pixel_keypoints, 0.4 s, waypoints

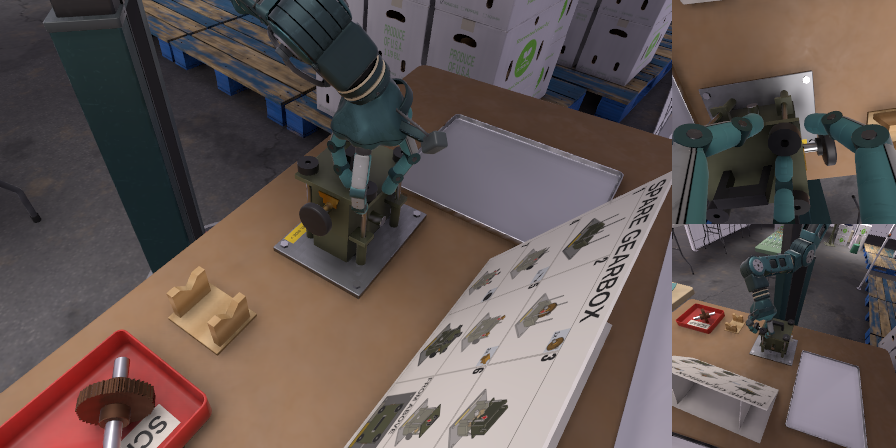R 41 -48 629, -1 71 70, -96 18 -20, 46, tips 0 -31 152, 27 16 152, -27 15 152. Base. Camera 571, 1 -71 -70

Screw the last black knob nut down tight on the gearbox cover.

R534331500546432514511463484t500500500i500500500m499500500 B500500500
